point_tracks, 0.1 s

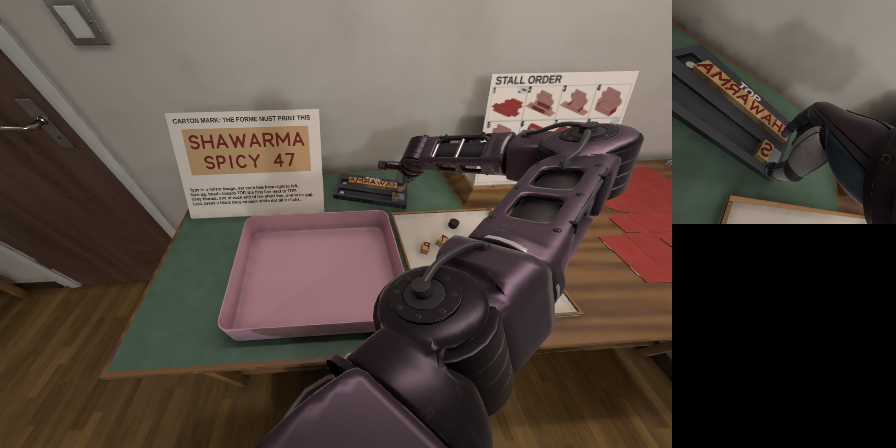R 198 -116 705, 0 66 75, 22 -73 64, 27, tips 13 12 104, 12 66 106, 6 36 62, -8 34 54, -18 34 48. Base. Head -49 49. Camera 524, 0 -66 -75
0: (407.1, 151.9, 0.614)
1: (397.6, 190.9, 0.690)
2: (398.2, 181.6, 0.720)
3: (0.013, 0.012, 0.104)
4: (0.012, 0.066, 0.106)
5: (0.006, 0.036, 0.062)
6: (-0.008, 0.034, 0.054)
7: (-0.018, 0.034, 0.048)
base: (0.000, 0.000, 0.000)
head: (-0.860, 0.849)

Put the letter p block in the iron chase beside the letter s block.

0: (414.1, 157.5, 0.587)
1: (403.2, 197.5, 0.662)
2: (404.0, 187.6, 0.692)
3: (0.012, 0.012, 0.104)
6: (-0.008, 0.034, 0.055)
7: (-0.018, 0.033, 0.049)
head: (-0.858, 0.849)
